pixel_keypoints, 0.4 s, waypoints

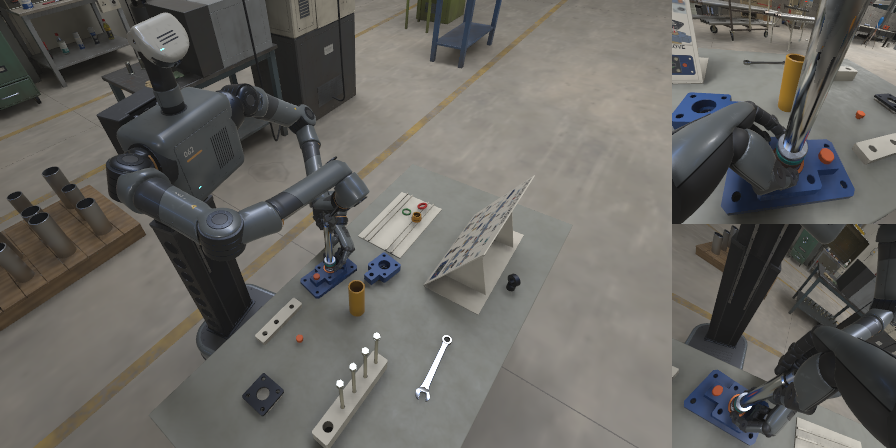R -30 9 1161, 5 72 70, -67 -49 55, 16, tips 13 30 123, 25 60 125, 6 63 124, -14 43 56. L -15 137 1296, -47 87 18, -76 -50 42, 19, tips 15 -22 123, 26 -71 125, 6 -45 64, -14 -42 57. Base. Camera 1839, -6 -71 -70

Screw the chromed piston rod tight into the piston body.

R487459500491506503488500497t511524492i499490496m500488495r500500500 L511513501493555498497560503t505484497i499518495m500500500r500501500 B500500500
